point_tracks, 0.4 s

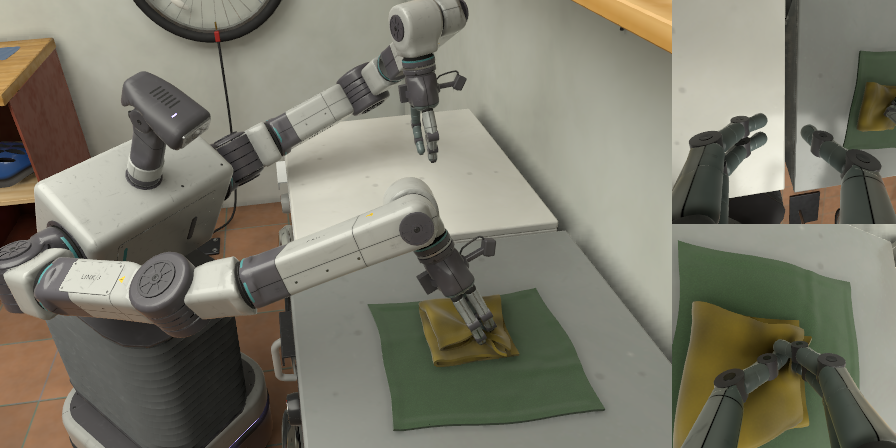R 231 165 922, 52 81 26, 11 25 -96, 0, tips 0 -3 144, 12 -3 143, -12 9 148. L 180 -143 1127, 18 89 42, 6 41 -91, 36, tips 0 27 145, 12 -26 147, -12 -26 147. Camera 1559, -5 -82 -57
0: (445.5, 267.4, 0.891)
1: (479.1, 325.1, 0.932)
2: (483.5, 330.4, 0.913)
3: (0.000, -0.003, 0.144)
4: (0.012, -0.003, 0.143)
5: (-0.012, 0.009, 0.148)
10: (420.8, 87.1, 1.077)
11: (431.4, 153.0, 1.102)
12: (425.3, 144.3, 1.153)
13: (0.000, 0.027, 0.145)
14: (0.012, -0.026, 0.147)
15: (-0.012, -0.026, 0.147)

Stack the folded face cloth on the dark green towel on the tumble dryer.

0: (447.6, 271.9, 0.886)
1: (481.0, 327.4, 0.932)
2: (485.4, 333.4, 0.913)
3: (0.000, 0.024, 0.125)
4: (0.012, -0.019, 0.133)
5: (-0.012, -0.019, 0.132)
10: (420.8, 87.2, 1.077)
11: (431.4, 153.1, 1.102)
12: (425.3, 144.4, 1.153)
14: (0.012, -0.026, 0.146)
